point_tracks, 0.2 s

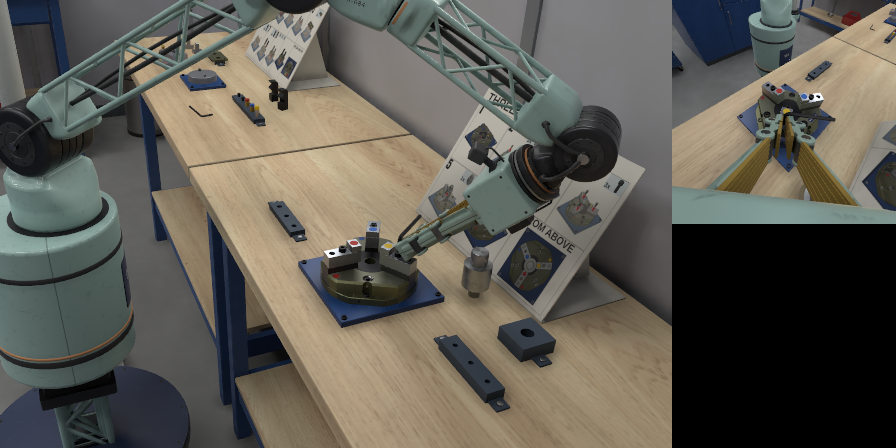R 129 36 1162, -65 44 62, 47 -40 78, 6. Base. Camera 717, 3 -87 -50
0: (465.6, 212.5, 1.088)
1: (407.9, 247.5, 1.151)
2: (413.9, 240.9, 1.172)
base: (0.000, 0.000, 0.000)

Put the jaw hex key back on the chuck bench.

0: (465.6, 212.5, 1.087)
1: (408.7, 246.7, 1.154)
2: (413.2, 241.6, 1.169)
